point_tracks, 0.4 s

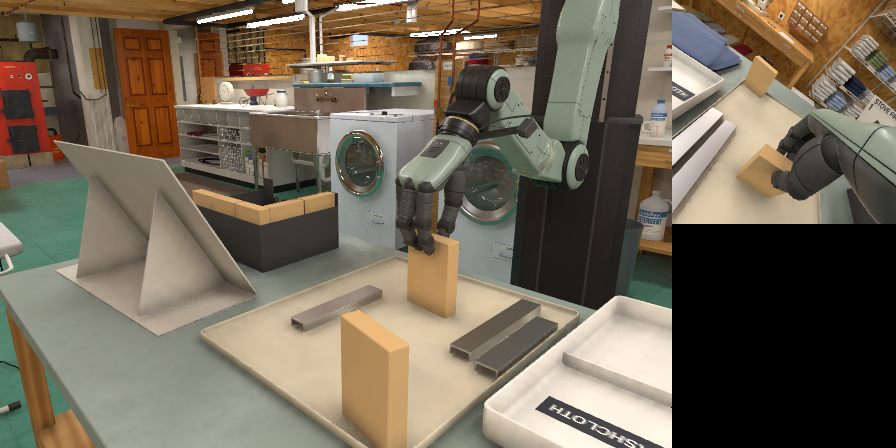R 155 24 785, 2 96 28, -81 18 -56, 19, tips 20 38 148, 30 76 150, 8 76 150, -13 48 74. Base. Camera 370, -2 -96 -28
0: (435.0, 163.6, 0.752)
1: (440.3, 236.0, 0.796)
2: (423.4, 240.7, 0.774)
3: (0.020, 0.038, 0.148)
4: (0.030, 0.076, 0.150)
5: (0.008, 0.076, 0.150)
6: (-0.013, 0.048, 0.074)
base: (0.000, 0.000, 0.000)

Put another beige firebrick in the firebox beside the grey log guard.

0: (435.9, 147.0, 0.744)
1: (438.0, 221.8, 0.784)
2: (427.4, 224.5, 0.771)
3: (0.023, 0.069, 0.136)
4: (0.028, 0.057, 0.143)
5: (0.007, 0.062, 0.143)
6: (-0.013, 0.049, 0.070)
